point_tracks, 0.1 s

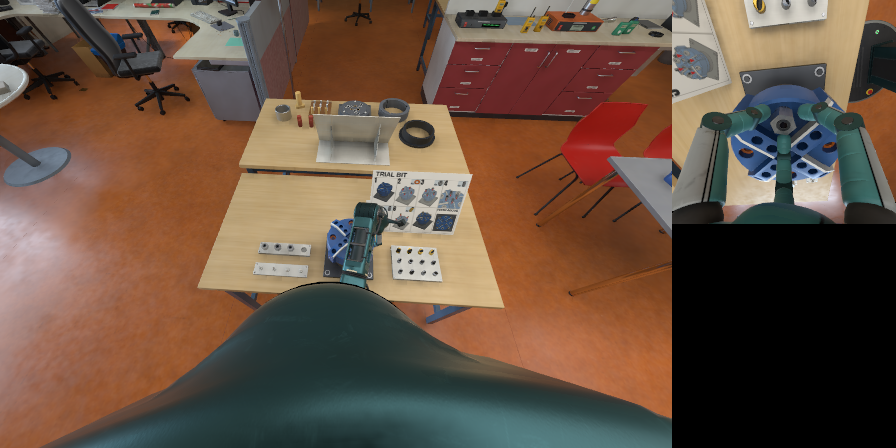R 133 47 868, 0 53 85, -63 66 -41, 39, tips 0 -27 153, 24 14 153, -24 14 153. Camera 962, 0 -53 -85
0: (374.0, 218.3, 0.766)
1: (373.6, 230.1, 0.880)
2: (365.0, 240.4, 0.856)
3: (0.000, -0.027, 0.153)
4: (0.024, 0.014, 0.153)
5: (-0.024, 0.014, 0.153)

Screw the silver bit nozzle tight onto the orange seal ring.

0: (374.0, 218.3, 0.766)
1: (372.8, 231.1, 0.878)
2: (365.8, 239.5, 0.858)
3: (0.000, -0.021, 0.153)
4: (0.019, 0.011, 0.153)
5: (-0.019, 0.011, 0.153)
